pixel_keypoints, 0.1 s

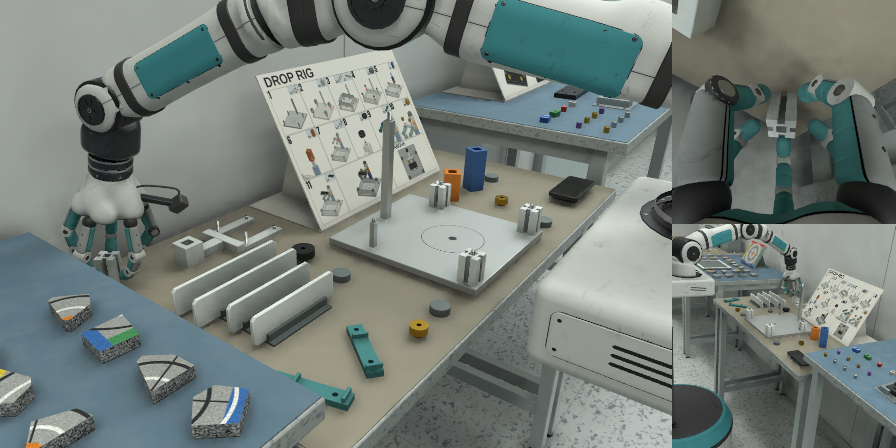R -345 54 908, -19 85 49, -80 15 -57, 56, tips 0 -36 147, 34 -11 147, 21 29 147, -22 29 147, -35 -11 147. Base. Camera 471, 0 -91 -42

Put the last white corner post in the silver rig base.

R276449500297546497252557503t500506500i495502500m498497500r503496500l505502500 B500500500
